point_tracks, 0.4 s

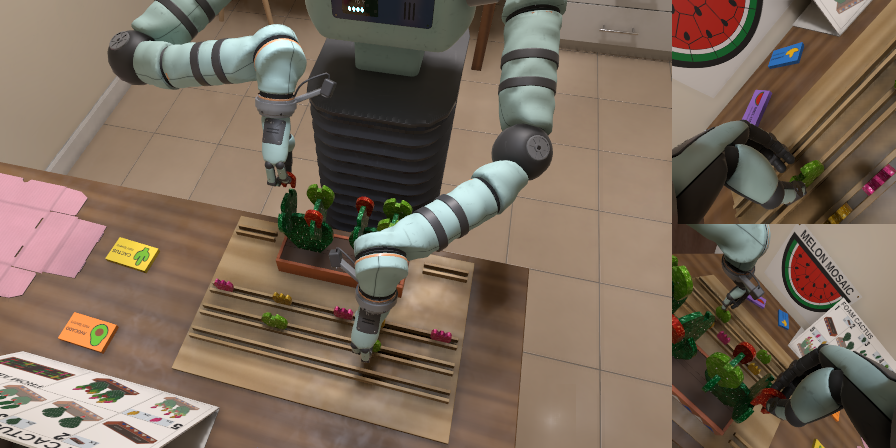R -87 -87 884, 9 47 88, -26 86 -43, 5, tips 13 31 104, 18 48 105, 4 49 105. L 53 195 888, 13 32 94, 24 -93 29, 22, tips 13 -22 104, 18 -57 106, 3 -56 105. Base. Camera 934, -6 -56 -83
0: (271.7, 129.7, 0.779)
1: (287.3, 167.2, 0.890)
2: (283.0, 178.9, 0.879)
3: (0.013, 0.031, 0.104)
4: (0.018, 0.048, 0.105)
5: (0.004, 0.049, 0.105)
10: (359.7, 325.5, 0.775)
11: (368.0, 323.0, 0.894)
12: (362.7, 346.5, 0.882)
13: (0.013, -0.022, 0.104)
14: (0.018, -0.057, 0.106)
15: (0.003, -0.056, 0.105)
base: (0.000, 0.000, 0.000)

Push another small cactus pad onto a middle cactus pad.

0: (275.4, 126.0, 0.786)
1: (287.8, 168.9, 0.893)
2: (283.4, 178.4, 0.882)
3: (0.013, 0.033, 0.104)
4: (0.018, 0.046, 0.105)
5: (0.004, 0.048, 0.104)
10: (359.8, 328.7, 0.787)
11: (367.9, 326.0, 0.906)
12: (362.8, 349.2, 0.894)
13: (0.012, -0.023, 0.104)
